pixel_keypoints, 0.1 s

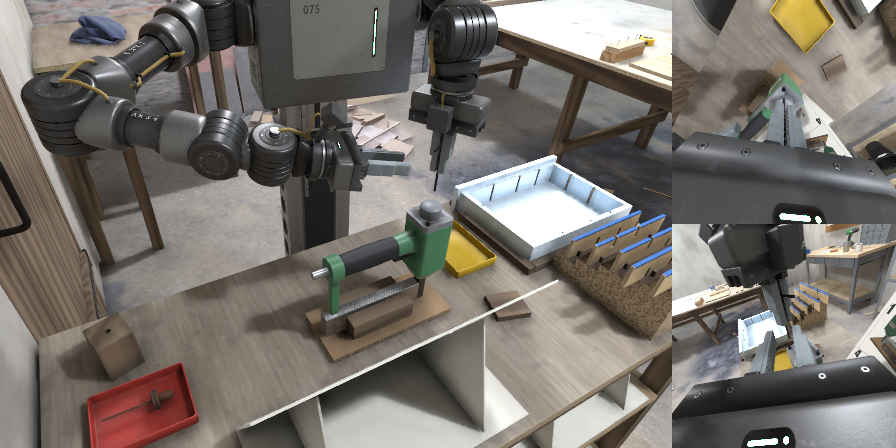R 103 -99 745, 97 3 26, 19 61 -77, 24. L 172 -100 762, -1 79 61, 84 34 -43, 3. Base. Camera 687, 1 -79 -61

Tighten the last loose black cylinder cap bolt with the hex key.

R492415466557406481568427481 L612309488606414495595413484 B500500500
